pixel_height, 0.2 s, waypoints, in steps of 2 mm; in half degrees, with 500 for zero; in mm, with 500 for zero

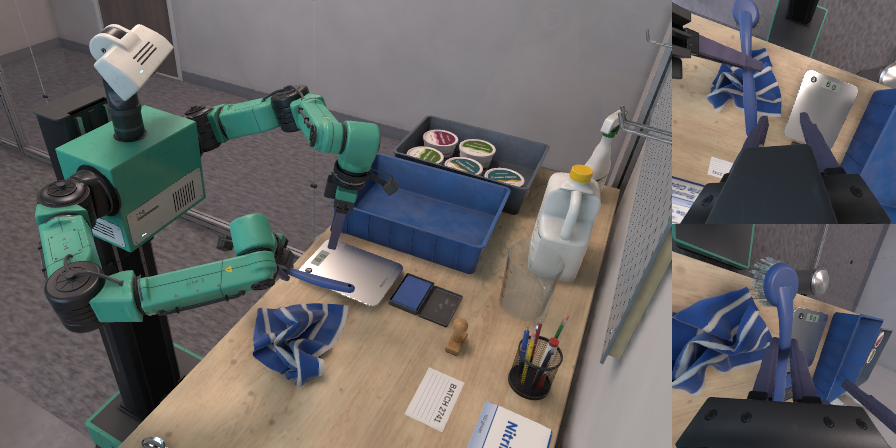R -84 766 852, 19 82 54, 28 -57 77, 15. L 14 702 896, -18 98 2, 9 -1 100, 46. Camera 1807, 2 60 80, 100 -3 0

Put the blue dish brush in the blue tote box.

R277257524500473500485 L331238553499503502500
